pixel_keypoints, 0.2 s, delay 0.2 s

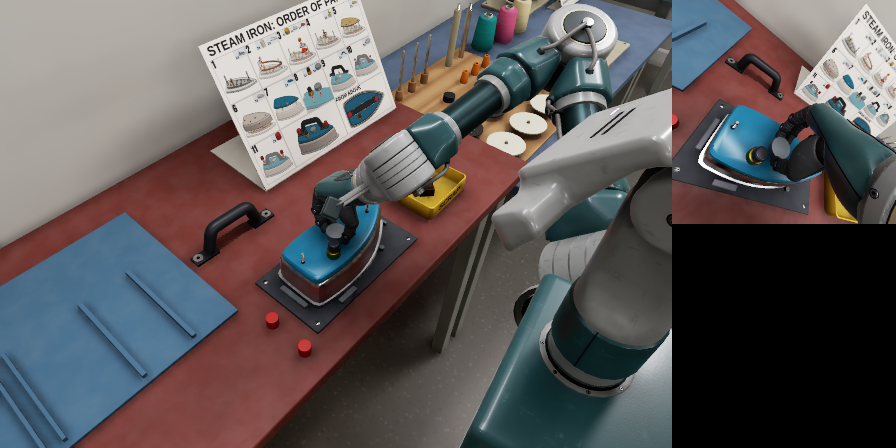R 0 10 840, 0 69 72, -67 -54 51, 25, tips 16 25 124, 24 65 126, 6 65 124, -10 43 56, -22 42 51. Base. Camera 707, 0 -69 -72

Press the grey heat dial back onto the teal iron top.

R499424499505513504493498495t501523493i498488496m500490496r500500500l500500500 B500500500
